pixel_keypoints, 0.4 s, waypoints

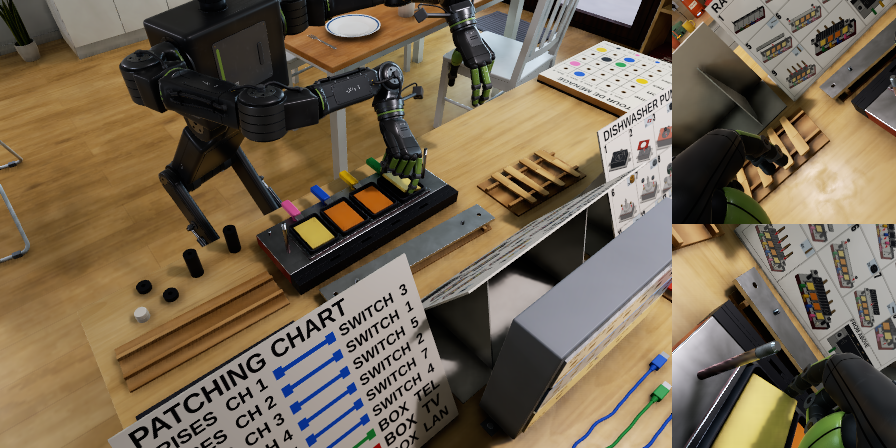R 139 -102 1073, -20 80 56, 59 55 -59, 50, tips 15 4 124, 15 92 126, 6 45 63, -10 42 56, -22 42 51. L 311 -322 1129, 5 70 71, -44 -62 65, 88, tips 15 5 124, 24 -98 125, 6 -99 125, -10 -40 66, -21 -39 59. Base. Camera 767, -5 -70 -71

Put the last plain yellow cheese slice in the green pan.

R574361500548420502571445498t500495500i500504500m500500502r500499501l501499501 L635227500612285502642316498t500500500i500500500m500500500l499500500 B500500500
